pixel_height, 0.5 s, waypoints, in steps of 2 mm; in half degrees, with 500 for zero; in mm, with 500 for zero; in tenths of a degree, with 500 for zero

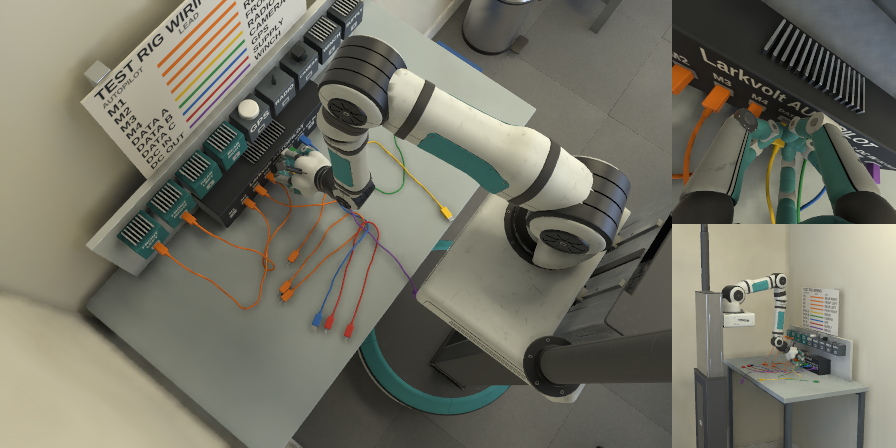R -98 1224 512, -61 64 47, 76 31 56, 8, tips 0 -11 139, 6 -3 136, 7 8 139, -3 14 141, -12 -11 141. Base. Camera 2126, 2 96 29, 100 -2 0

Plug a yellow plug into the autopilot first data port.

R281161452497500497492t500509494i489505492m490487488r507480485l520514484 B500500500
